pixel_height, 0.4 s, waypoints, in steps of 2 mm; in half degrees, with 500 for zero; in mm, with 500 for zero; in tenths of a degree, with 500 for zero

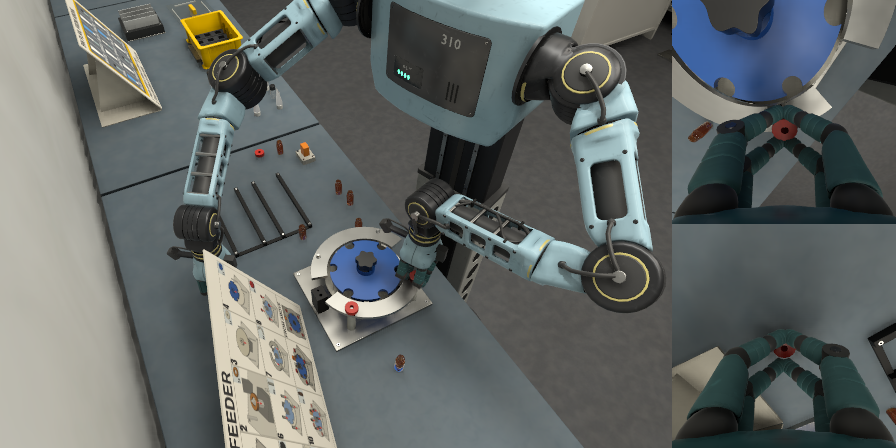R -272 876 569, 1 100 -1, 17 1 98, 0, tips 19 -2 130, 19 6 131, -19 3 130, -19 -5 130. L 151 808 550, 0 100 0, 56 0 83, 0, tips 19 5 130, 19 -7 131, -19 -5 130, -19 6 130. Base. Camera 1753, -1 76 65, 100 2 0

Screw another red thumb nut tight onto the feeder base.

R221287438500500500501t500506497i500489494m500489495r500511494 L415275472500596500500t500494497i500512494m500511495r500489495
